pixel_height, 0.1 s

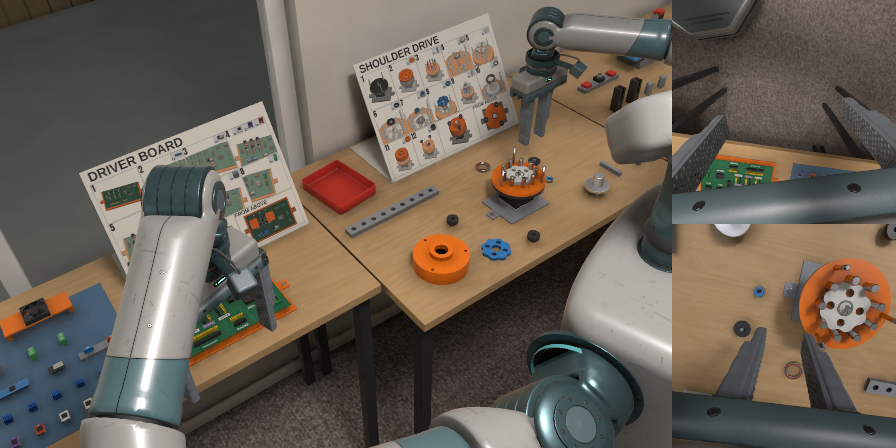R 380 907 1288, 0 100 -1, -81 0 -59, 40. L -190 688 534, 0 100 0, -64 0 -77, 128. Base. Camera 1046, -5 66 75, 100 8 0

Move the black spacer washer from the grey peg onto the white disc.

R534143081501494500500 L229353358
